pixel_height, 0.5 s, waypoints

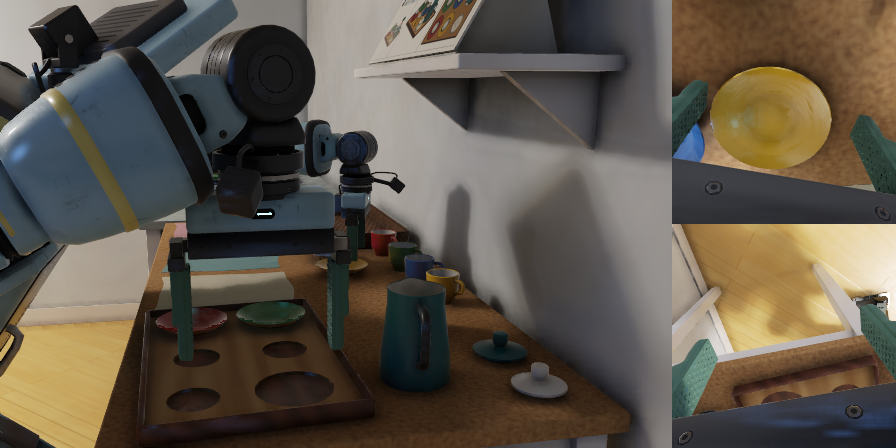R -60 196 505, 0 100 0, -98 0 -19, 110. L 42 321 1331, 0 100 -1, -16 -1 -99, 110. Base. Camera 378, 0 20 98, 100 0 0

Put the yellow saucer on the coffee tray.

R260336181501499500500 L354263020501500499500 B500500500
